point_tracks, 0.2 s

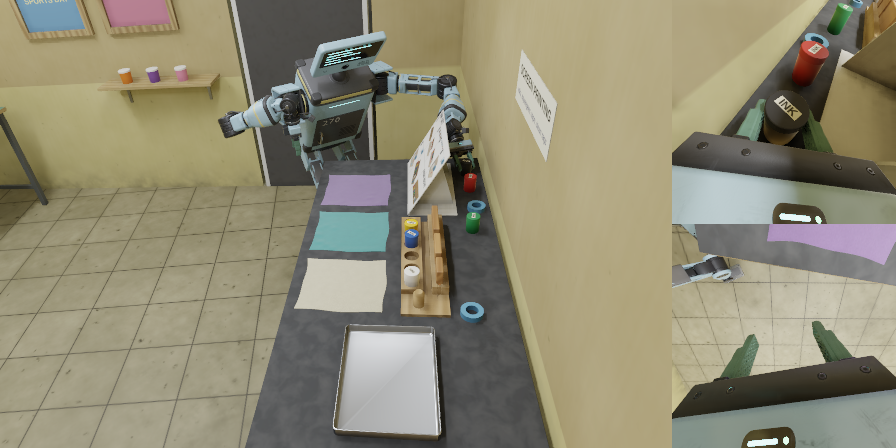R -172 -330 2124, 9 81 58, 25 55 -80, 76. L 568 -249 2116, 21 88 -42, -98 18 -10, 48. Base. Camera 1112, -9 -81 -58
0: (291.7, 122.1, 2.054)
1: (293.6, 143.1, 2.162)
2: (297.8, 152.3, 2.086)
10: (456.7, 143.3, 2.166)
11: (457.9, 167.1, 2.112)
12: (472.8, 164.4, 2.119)
base: (0.000, 0.000, 0.000)

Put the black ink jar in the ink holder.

0: (291.8, 122.1, 2.054)
1: (293.6, 143.1, 2.162)
2: (297.8, 152.3, 2.086)
10: (457.0, 142.8, 2.164)
11: (459.2, 166.5, 2.112)
12: (472.0, 164.2, 2.118)
